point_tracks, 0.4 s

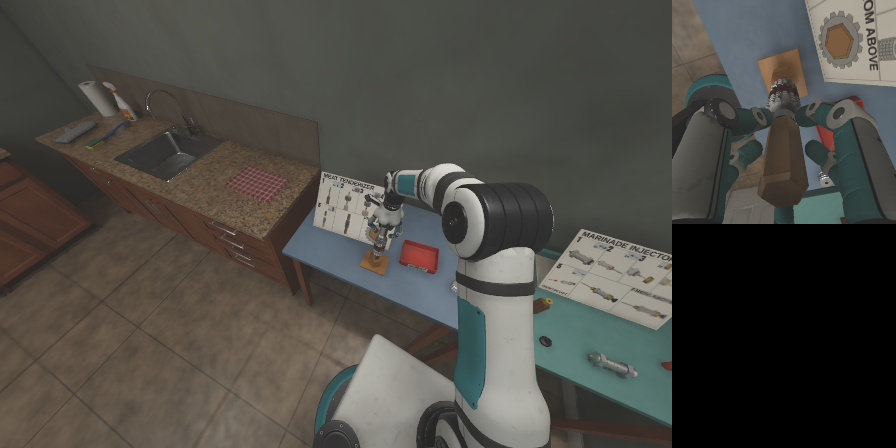R 190 27 887, -1 62 79, 99 8 -6, 44, tips 0 -30 146, 29 -10 147, 17 24 147, -18 24 146, -29 -9 146. Base. Camera 982, 0 -62 -79
0: (388.9, 209.7, 0.793)
1: (374.9, 229.2, 0.889)
2: (391.2, 230.5, 0.885)
3: (0.000, -0.030, 0.146)
4: (0.029, -0.010, 0.147)
5: (0.017, 0.024, 0.147)
6: (-0.018, 0.024, 0.146)
7: (-0.029, -0.009, 0.146)
base: (0.000, 0.000, 0.000)

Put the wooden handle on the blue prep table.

0: (388.8, 209.7, 0.792)
1: (375.2, 227.1, 0.894)
2: (390.8, 232.6, 0.878)
5: (0.018, 0.025, 0.146)
6: (-0.018, 0.025, 0.146)
